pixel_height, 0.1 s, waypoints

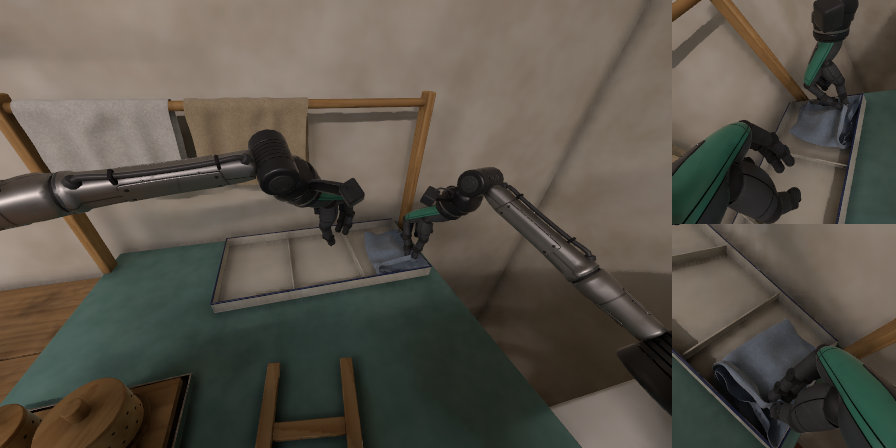R 191 373 455, -6 98 -19, -46 14 88, 0, tips 15 37 126, 25 50 126, 7 49 127, -10 43 56, -22 42 51. L 5 279 393, 7 99 11, -53 13 -84, 24, tips 15 -27 124, 24 -66 126, 6 -67 126, -10 -40 66, -21 -39 60. Base. Head -6 26. Camera 423, 1 55 84, 100 -1 0

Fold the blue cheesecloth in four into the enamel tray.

R412252049495497499500t501515495i498494498m499493496r500500500l500500500 L336232144500500500499t500500500i501500500m500500500r500500500l501500499 B500500500 E501503
